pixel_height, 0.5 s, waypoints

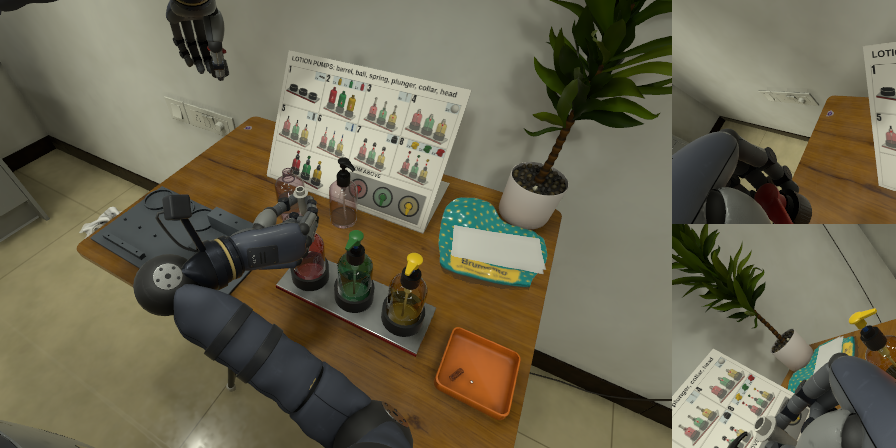R -60 389 421, 23 16 96, 97 2 -24, 1, tips 14 35 125, 16 59 125, 7 44 69, -10 41 61, -21 40 55. L -208 273 639, 0 100 0, 38 0 -92, 20, tips 15 -28 124, 23 -65 126, 4 -62 125, -13 -57 121, -28 -60 109. Base. Camera 604, -1 72 69, 100 1 0

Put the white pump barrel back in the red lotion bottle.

R302223166501505498499t502506498i501495498m500500500r500500500l500500500 L217066331500500500485t504476492i497519493m500505498r500499500l500500500 B500500500
